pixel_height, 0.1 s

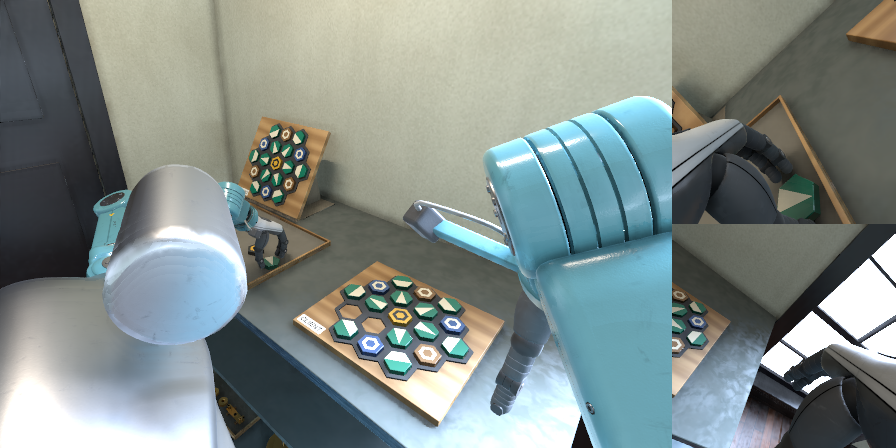R 190 254 222, 0 100 0, 83 0 56, 96, tips 15 -12 123, 21 106 124, 4 106 125. L -157 520 795, 0 100 0, -59 0 -81, 51, tips 15 -14 124, 22 -79 125, 4 -80 125. Base. Camera 550, 1 46 89, 100 -3 0

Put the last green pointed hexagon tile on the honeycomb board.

L270258026500500500501t500500500i500500500m500500500 B500500500
